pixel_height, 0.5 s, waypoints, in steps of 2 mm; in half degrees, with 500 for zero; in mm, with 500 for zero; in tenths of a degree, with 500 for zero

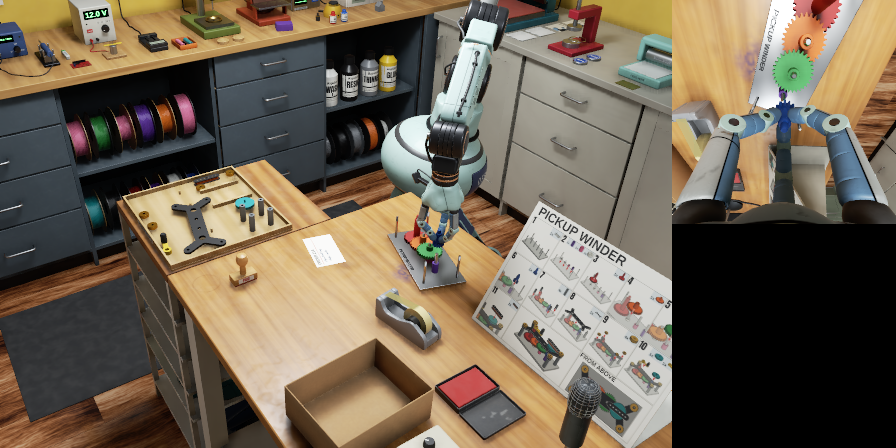R 249 904 1291, 1 100 1, 99 -1 10, 9, tips 0 -12 146, 11 7 145, -11 6 146. Base. Camera 1824, 0 56 83, 100 -1 0

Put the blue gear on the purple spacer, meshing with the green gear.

R437239453500500500491t501506497i487492493m510498496
